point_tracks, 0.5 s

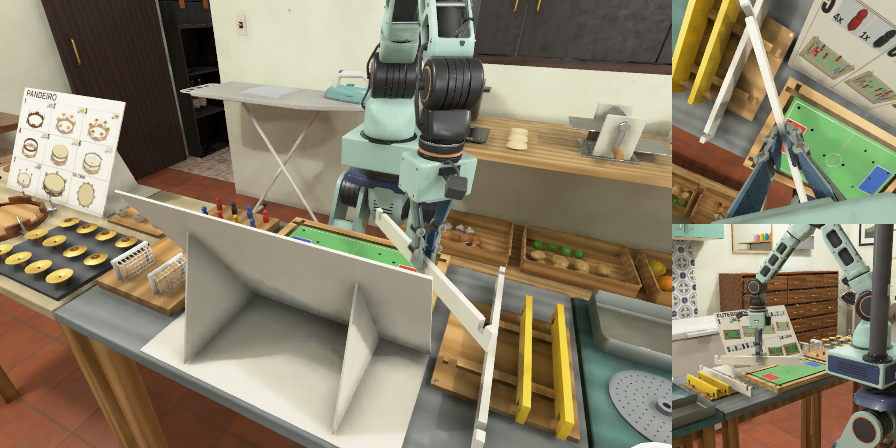R 150 55 634, -1 86 51, -95 16 -28, 9. Base. Camera 1296, 1 -86 -50
0: (432.3, 191.8, 0.573)
1: (429.9, 253.5, 0.638)
2: (414.9, 256.6, 0.630)
base: (0.000, 0.000, 0.000)

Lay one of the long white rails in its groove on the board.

0: (399.3, 189.0, 0.589)
1: (396.5, 248.9, 0.655)
2: (388.1, 252.6, 0.645)
